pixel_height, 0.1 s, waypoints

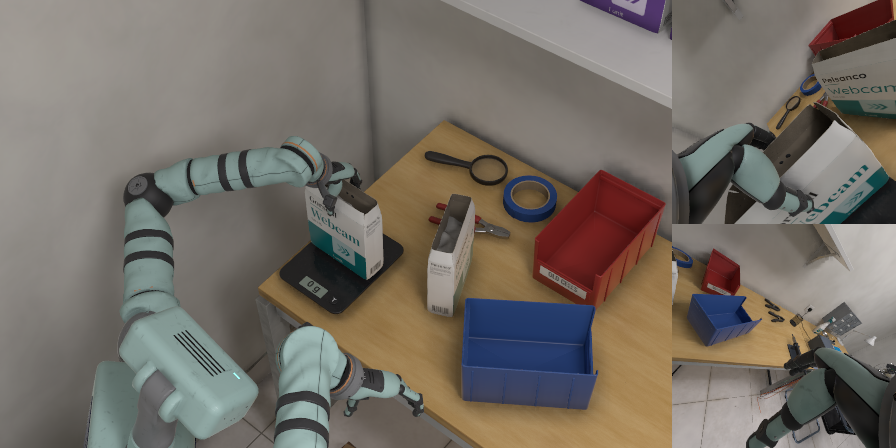R -25 1343 775, 0 100 0, 100 0 6, 81, tips 13 -10 103, 18 89 104, 3 89 105. L -88 1483 1318, 0 100 -1, -67 -1 -74, 49, tips 12 -3 105, 18 -64 105, 4 -65 105. Camera 1674, -5 76 65, 100 7 0

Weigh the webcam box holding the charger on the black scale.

R381407331500500500500 L343200185501499500485t501476498i499516496m500509497
